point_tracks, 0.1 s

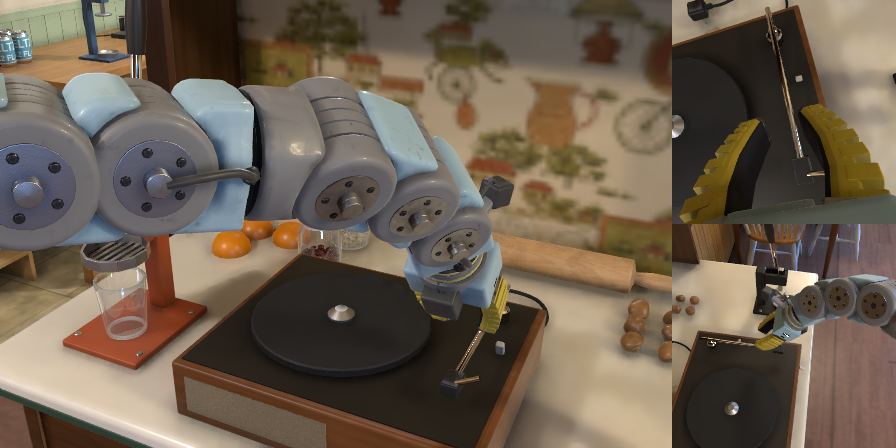R 142 97 787, 26 50 82, 90 19 -40, 31. Base. Camera 597, 0 -91 -42
0: (451.2, 261.6, 0.688)
1: (443.7, 306.7, 0.797)
2: (488.8, 317.9, 0.777)
base: (0.000, 0.000, 0.000)

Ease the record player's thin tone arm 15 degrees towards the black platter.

0: (451.3, 296.7, 0.704)
1: (444.6, 336.0, 0.813)
2: (488.1, 347.4, 0.793)
